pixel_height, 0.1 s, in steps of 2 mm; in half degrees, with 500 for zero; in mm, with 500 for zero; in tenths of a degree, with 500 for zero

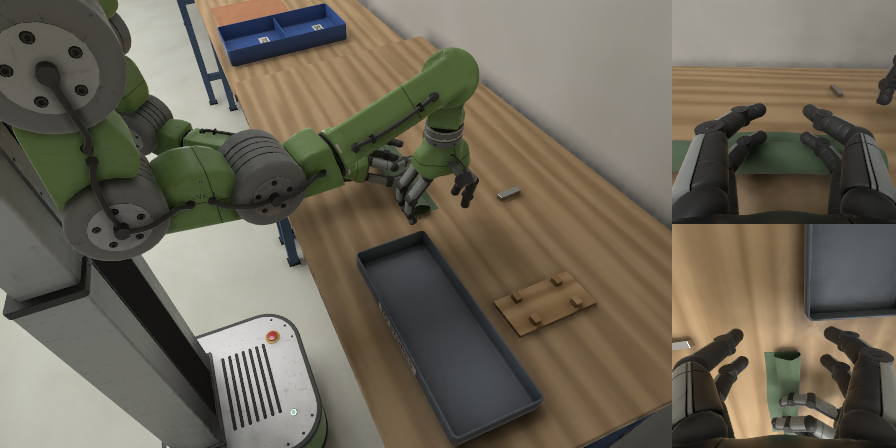R 141 570 569, 1 100 0, -95 0 -32, 90, tips 19 -53 147, 18 53 147, -18 53 147, -18 -53 146. L 94 584 725, 92 25 30, 31 0 -95, 40, tips 18 28 147, 18 -28 147, -18 -28 147, -18 28 146. Base. Camera 1498, -6 73 68, 100 8 0

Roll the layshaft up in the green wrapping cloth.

R434203464500500500501t500501500i500500500m500500500r500500500 L403158455499500501501t500500500i500500500m500501500r500499500 B500500500
